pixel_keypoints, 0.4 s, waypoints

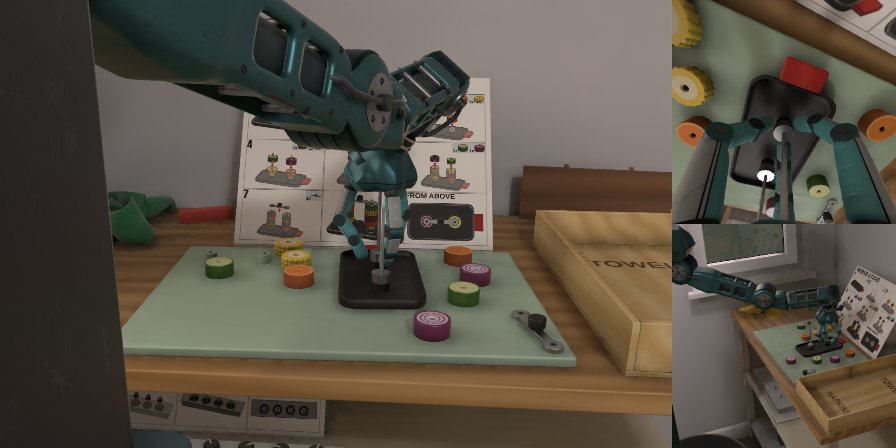R 60 37 887, 0 96 29, 98 6 -19, 29, tips 0 -23 152, 20 11 153, -20 11 152. Camera 331, 0 -96 -28

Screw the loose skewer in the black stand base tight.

R543413500526537498557540501t500504500i495497500m504498500
